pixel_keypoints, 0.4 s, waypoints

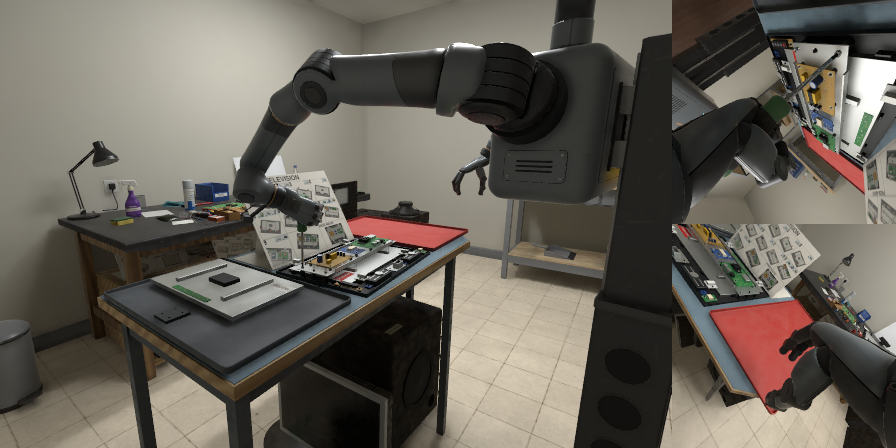R 508 -124 1379, 1 98 22, -98 -4 22, 63, tips 16 7 123, 27 86 125, 6 86 125, -16 86 121. L -55 -25 1034, 44 2 90, -79 -47 40, 0, tips 23 -35 94, 25 -41 68, 6 -40 66, -13 -37 59. Base. Camera 370, -1 -98 -22

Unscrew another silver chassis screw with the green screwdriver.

R634402501641450502621450500t500501500i500499500m500501500r500500500 L462485497470484505476489510t500499499i500500498m500496496r500498500 B500500500
